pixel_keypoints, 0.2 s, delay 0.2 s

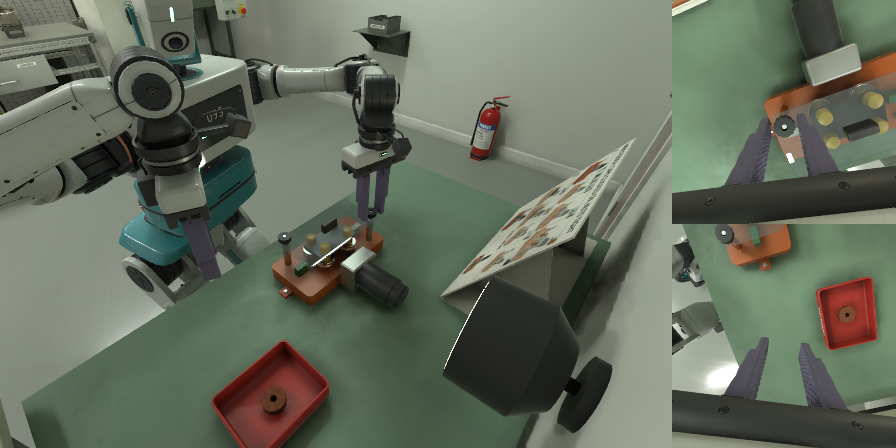R -193 54 512, 0 77 64, 39 59 -71, 41. L 78 -29 756, 1 77 64, -82 37 -43, 36. Base. Camera 575, -1 -77 -64

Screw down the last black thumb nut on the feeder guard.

L537409500525485502542473498 B500500500
